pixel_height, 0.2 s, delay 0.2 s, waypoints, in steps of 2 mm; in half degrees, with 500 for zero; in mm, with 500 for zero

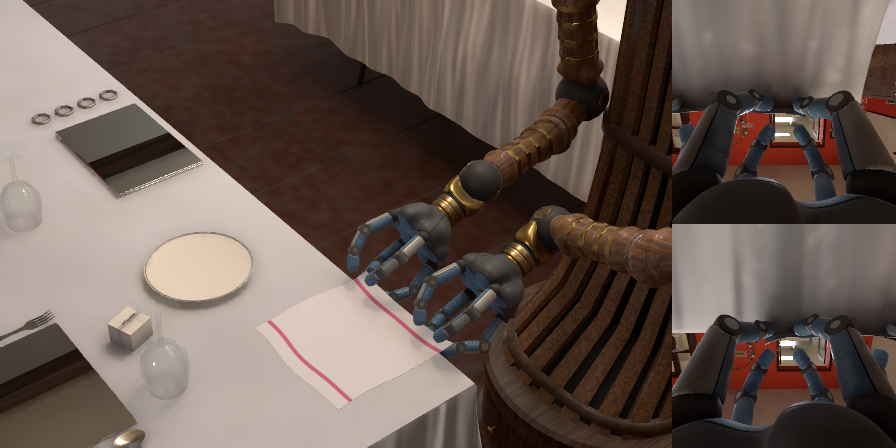R 48 1300 1524, -75 34 -57, 24 -67 -71, 47, tips 0 -32 179, 33 0 179, 0 35 179, -35 0 179. L 158 1298 1379, -75 34 -57, 62 66 -42, 47, tips 0 32 179, 35 0 179, 0 -35 179, -35 0 179. Camera 2076, 0 61 79, 100 1 0

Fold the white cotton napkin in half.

R365275393500500500487t500508500i492500500m500494500r506500500 L433330394500500500486t500492500i493500500m500507500r506500500
